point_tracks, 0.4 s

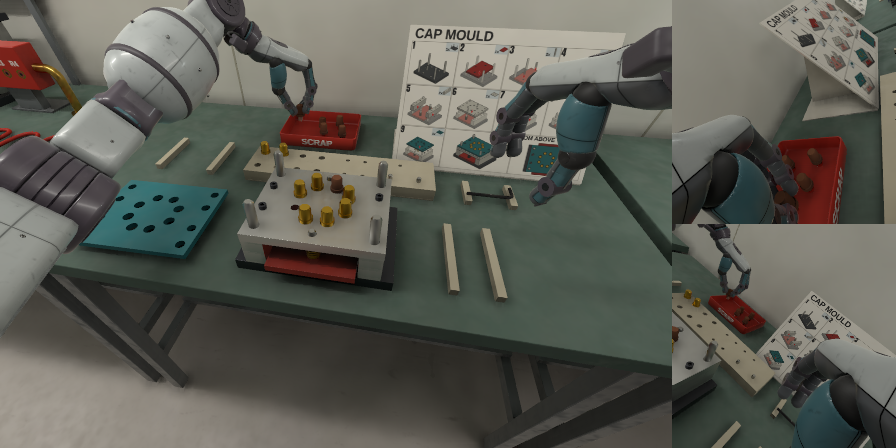R 244 -74 390, -1 63 78, -9 -77 63, 70, tips 22 13 153, 33 103 155, 9 103 154. L -93 -294 755, 11 68 72, -87 42 -26, 8, tips 22 -43 153, 34 -71 154, 8 -72 154. Base. Camera 412, 0 -72 -70
0: (584.2, 70.7, 0.297)
1: (541.8, 190.1, 0.362)
2: (508.0, 144.3, 0.418)
3: (0.022, 0.013, 0.153)
4: (0.033, 0.103, 0.155)
5: (0.009, 0.103, 0.154)
10: (286.8, 53.3, 0.668)
11: (292.6, 107.2, 0.751)
12: (302.7, 103.7, 0.758)
13: (0.022, -0.043, 0.153)
14: (0.034, -0.071, 0.154)
15: (0.008, -0.072, 0.154)
base: (0.000, 0.000, 0.000)

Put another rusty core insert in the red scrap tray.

0: (584.5, 70.4, 0.296)
1: (541.9, 190.1, 0.361)
2: (507.9, 144.0, 0.418)
4: (0.033, 0.104, 0.155)
5: (0.009, 0.104, 0.154)
10: (287.2, 54.1, 0.680)
11: (294.0, 106.3, 0.766)
12: (301.0, 103.7, 0.771)
13: (0.022, -0.056, 0.149)
14: (0.032, -0.065, 0.152)
15: (0.008, -0.067, 0.151)
